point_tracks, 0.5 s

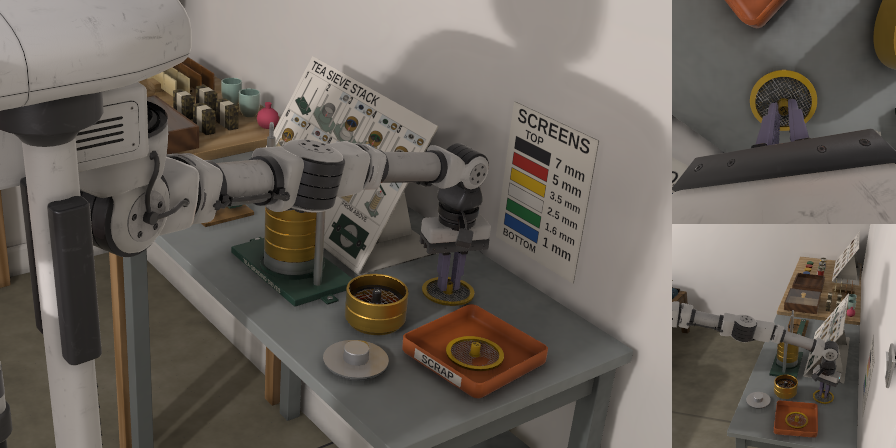R 199 102 1869, -6 89 46, -96 7 -26, 13. Base. Camera 959, 5 -89 -46
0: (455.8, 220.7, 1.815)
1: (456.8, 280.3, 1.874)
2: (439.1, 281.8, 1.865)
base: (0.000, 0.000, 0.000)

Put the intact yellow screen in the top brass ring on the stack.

0: (460.5, 181.9, 1.781)
1: (459.5, 244.0, 1.839)
2: (445.3, 245.1, 1.833)
